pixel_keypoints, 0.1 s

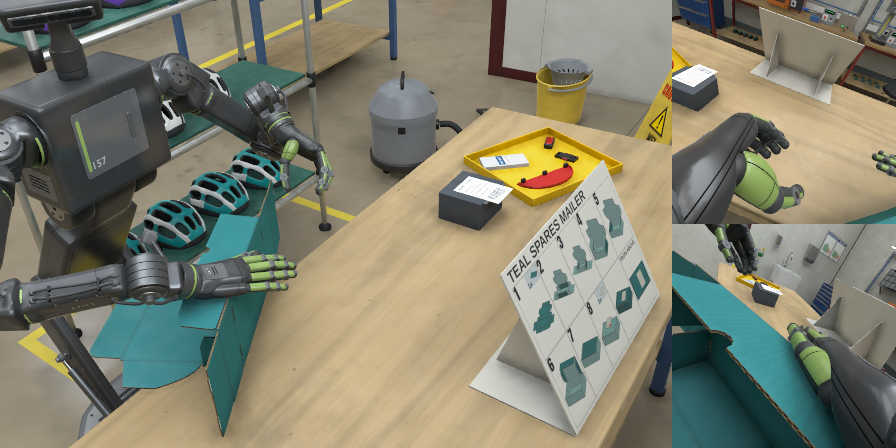R -172 133 1286, 25 56 79, 86 -50 8, 27, tips 49 106 74, 27 143 97, 4 153 102, -18 147 95, -40 123 85. L -67 -78 1425, -6 97 -24, -100 -6 2, 50, tips 15 -14 124, 21 -79 126, 4 -79 125, -12 -80 122, -27 -82 109. Base. Camera 1768, -7 -83 -55

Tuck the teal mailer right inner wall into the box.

R383557502395616502420595503i500500500m500501500r500500500l500499500 L462358485438439497473445497t500500500i500500500m500500500r500500500 B500500500
